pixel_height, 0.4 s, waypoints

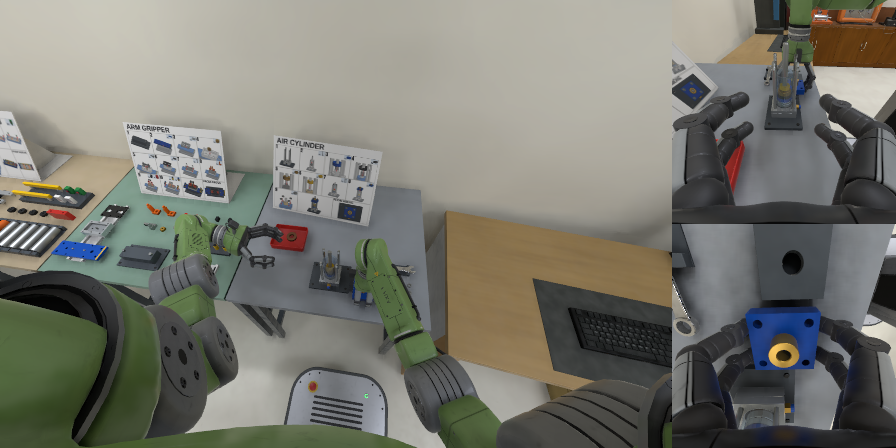R 93 807 306, 0 100 0, -15 0 -99, 62, tips 18 -39 146, 18 39 146, -18 39 146, -18 -39 146. L -193 668 387, 96 26 -14, -14 0 -99, 72, tips 18 44 147, 18 -44 147, -18 -43 147, -18 44 146. Base. Camera 828, 0 81 59, 100 0 0

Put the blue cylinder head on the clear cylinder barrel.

R363286048500500500485t500520496i500471493m500472493r500529493 L273248160500500500499t500500500i500500500m500500500r500500501 B500500500
